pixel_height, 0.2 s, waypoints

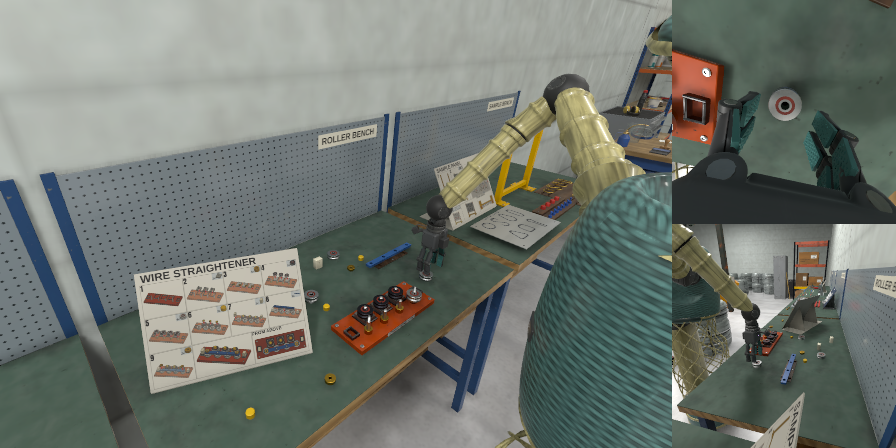R 359 745 1109, 0 100 0, 74 0 67, 70. Base. Camera 808, 1 46 89, 100 -2 0

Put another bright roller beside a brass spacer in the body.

R429265058501500500500 B500500500
